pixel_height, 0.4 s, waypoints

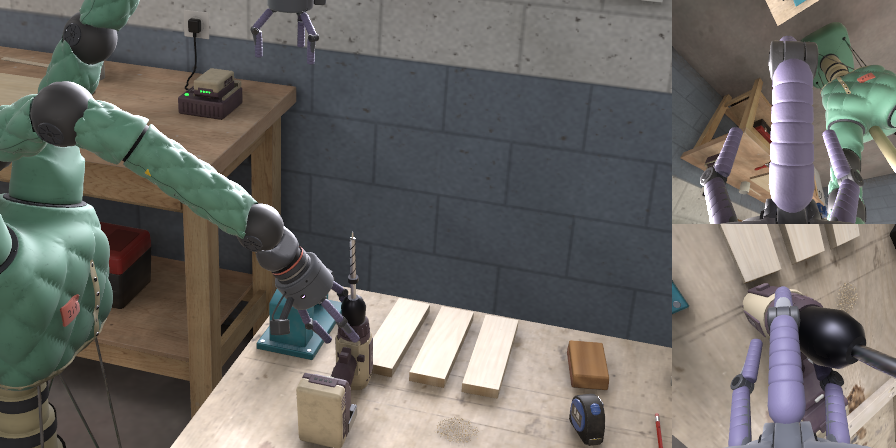R 38 999 1607, 57 81 10, 82 -57 -9, 60. L -69 647 1980, 0 100 0, -32 0 -95, 102. Camera 1120, 1 45 89, 100 -2 0

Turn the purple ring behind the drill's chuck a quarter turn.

R343329120498475497494 L289055473500500500500
